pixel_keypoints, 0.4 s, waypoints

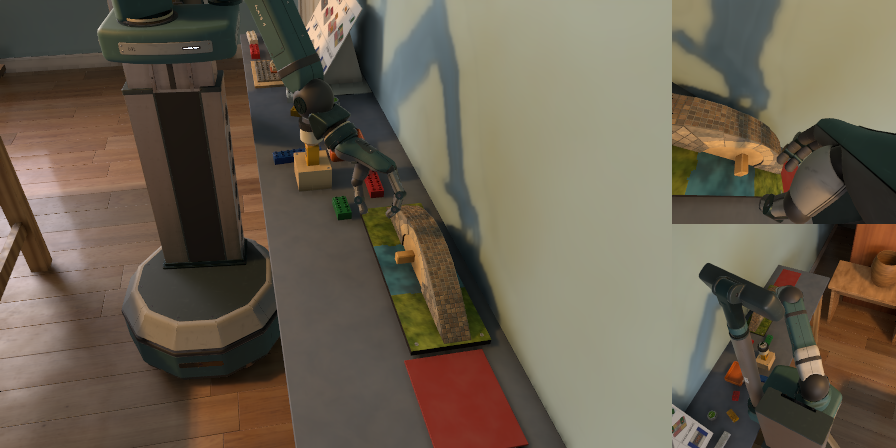R 79 -30 1049, 6 96 28, 89 7 -45, 42, tips 15 19 124, 21 75 125, 4 76 125. Base. Camera 1565, 1 -78 -62

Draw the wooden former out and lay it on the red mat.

R526398467524478503549491483t500499500i500500500m500500500 B500500500
